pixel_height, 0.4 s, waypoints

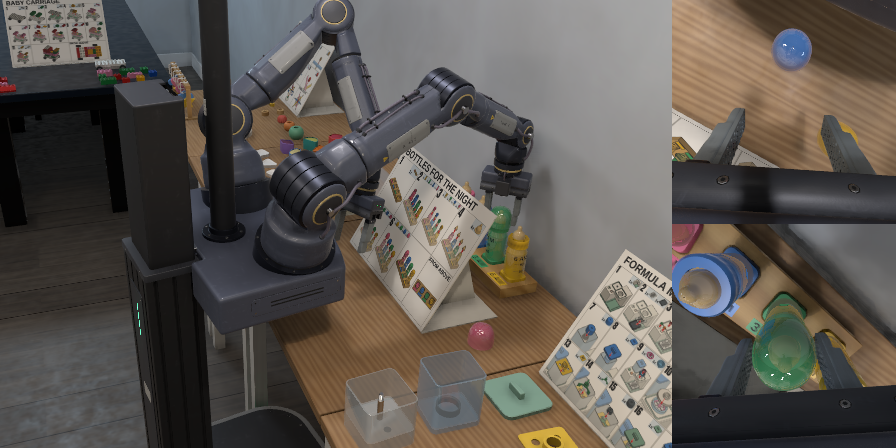R 422 810 1577, 0 100 0, 91 0 -41, 55. L 53 832 1478, -20 96 -21, -73 0 68, 69. Base. Camera 954, 1 47 88, 100 -3 0

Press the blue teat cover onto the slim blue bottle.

R499220134500500500492 L335261089488522513503 B500500500
